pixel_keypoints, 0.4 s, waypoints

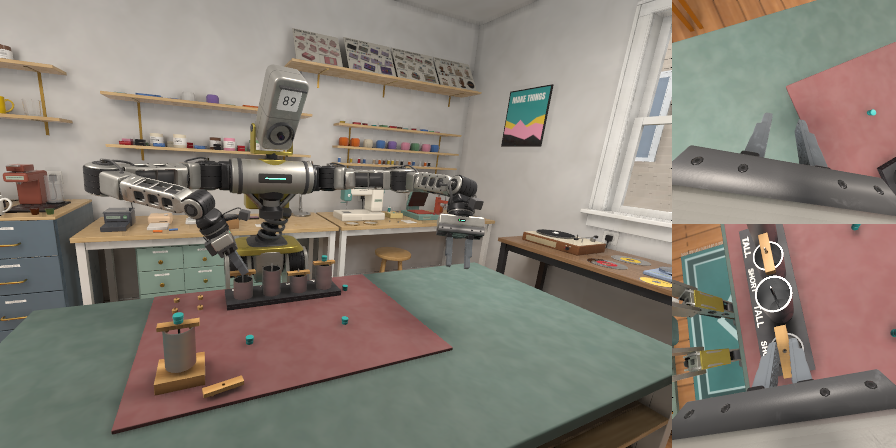R -257 123 851, 41 83 39, 39 23 -89, 15. L 309 99 784, -17 94 -28, -97 -11 21, 32. Base. Camera 1269, 6 -97 -22

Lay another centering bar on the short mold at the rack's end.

R382519503406568498407574507 L622490500
